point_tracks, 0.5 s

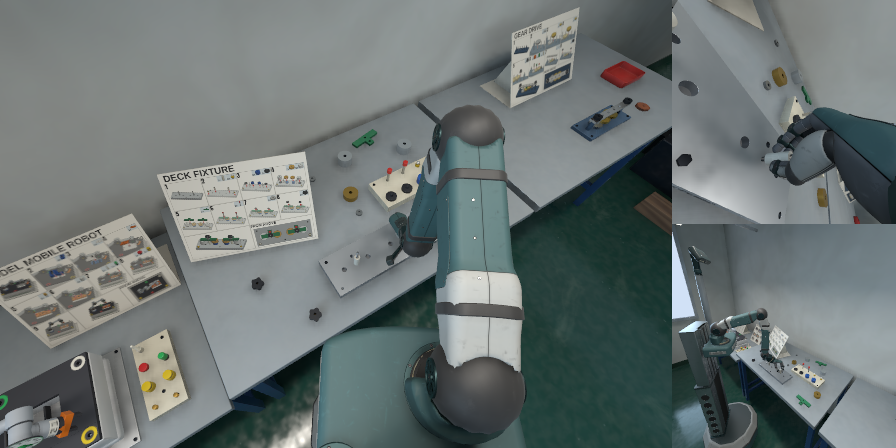R 217 28 1031, 34 33 88, -37 -82 45, 9, tips 15 35 123, 23 58 125, 6 59 125. Base. Head 2 58. Camera 947, 0 -53 -85
0: (395.5, 219.3, 0.926)
1: (404.1, 235.5, 1.025)
2: (400.0, 228.1, 1.038)
3: (0.015, 0.035, 0.123)
4: (0.023, 0.058, 0.125)
5: (0.006, 0.059, 0.125)
base: (0.000, 0.000, 0.000)
head: (0.032, 1.013)

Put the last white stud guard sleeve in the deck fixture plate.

0: (395.1, 221.2, 0.936)
1: (403.0, 235.8, 1.037)
2: (400.2, 230.8, 1.046)
3: (0.015, 0.058, 0.114)
4: (0.021, 0.047, 0.120)
5: (0.006, 0.047, 0.119)
head: (0.032, 1.011)
